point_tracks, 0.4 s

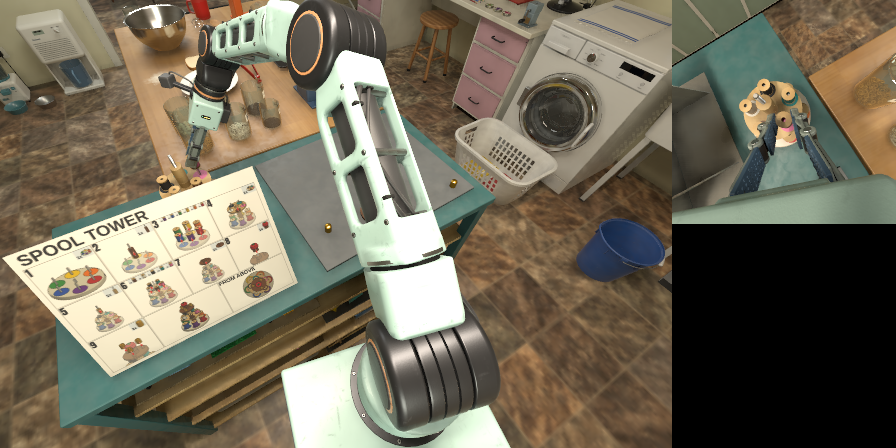R -361 -172 774, -49 60 63, -24 -79 56, 25. Base. Head -18 54. Camera 696, 0 -58 -81
0: (201.7, 115.4, 0.698)
1: (191.1, 160.5, 0.761)
2: (191.5, 148.6, 0.786)
base: (0.000, 0.000, 0.000)
head: (-0.306, 0.949)

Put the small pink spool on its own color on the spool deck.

0: (203.8, 118.4, 0.706)
1: (193.2, 161.8, 0.771)
2: (193.5, 151.9, 0.792)
